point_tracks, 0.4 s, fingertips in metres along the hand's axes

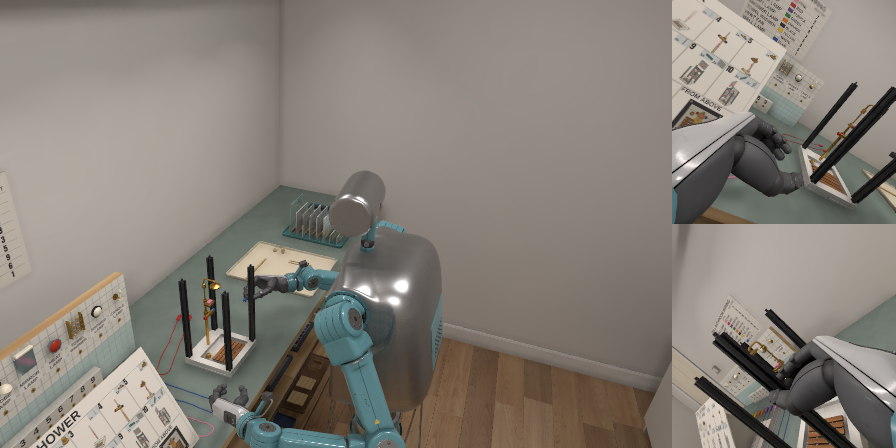R -265 223 1549, -40 39 -83, -92 -23 33, 10, tips 15 33 124, 20 58 125, 4 58 125. L -279 445 1321, -5 -21 98, 100 3 6, 31, tips 15 -23 125, 21 -70 125, 4 -70 125. Base. Camera 1125, 6 -89 -46
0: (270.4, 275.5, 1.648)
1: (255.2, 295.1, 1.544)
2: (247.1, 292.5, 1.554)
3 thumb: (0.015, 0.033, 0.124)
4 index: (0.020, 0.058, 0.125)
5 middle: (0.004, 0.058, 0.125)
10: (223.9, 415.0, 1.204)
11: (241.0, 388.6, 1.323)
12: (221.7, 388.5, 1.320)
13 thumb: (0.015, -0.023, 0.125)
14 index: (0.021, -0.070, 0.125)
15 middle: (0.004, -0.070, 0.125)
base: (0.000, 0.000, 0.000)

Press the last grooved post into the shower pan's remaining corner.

0: (270.4, 277.7, 1.652)
1: (253.9, 297.1, 1.550)
2: (248.5, 295.3, 1.556)
3 thumb: (0.016, 0.052, 0.117)
4 index: (0.020, 0.046, 0.121)
5 middle: (0.004, 0.052, 0.122)
10: (223.9, 415.0, 1.204)
11: (240.9, 388.7, 1.323)
12: (221.7, 388.5, 1.320)
13 thumb: (0.016, -0.023, 0.125)
15 middle: (0.004, -0.069, 0.125)
